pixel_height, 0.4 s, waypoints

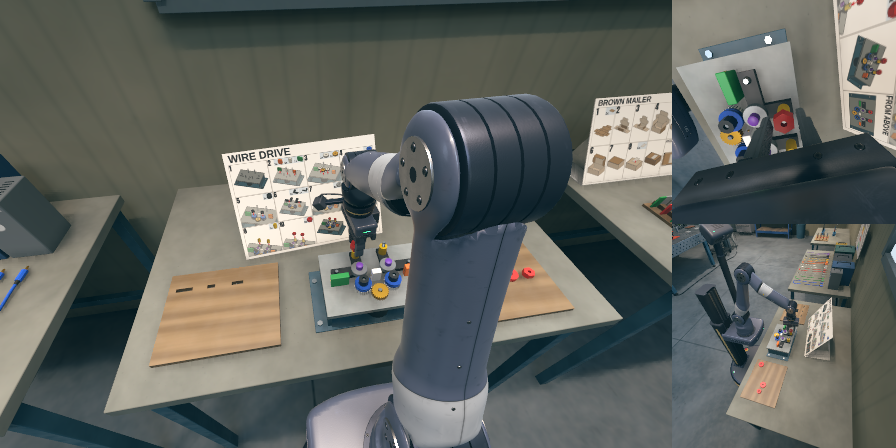R 50 545 456, 0 100 0, -26 0 96, 36. Base. Head -10 46. Camera 677, 0 72 70, 100 0 0

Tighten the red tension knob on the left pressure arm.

R355244132500396500500 B500500500
